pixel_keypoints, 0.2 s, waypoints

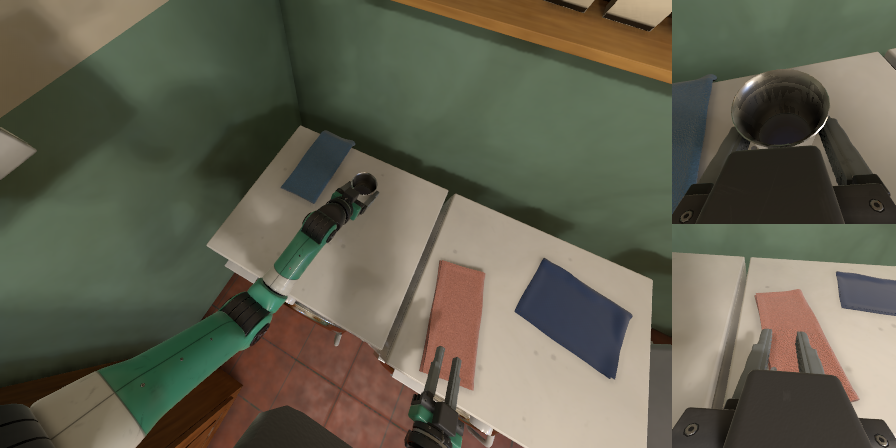R 241 289 481, 52 -55 65, 82 53 -21, 26. L 88 -107 672, 51 -47 72, 81 55 -21, 62. Base. Camera 669, 0 -36 -93

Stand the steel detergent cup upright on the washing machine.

R597792499600688499620709499 L522461524549448522530429519
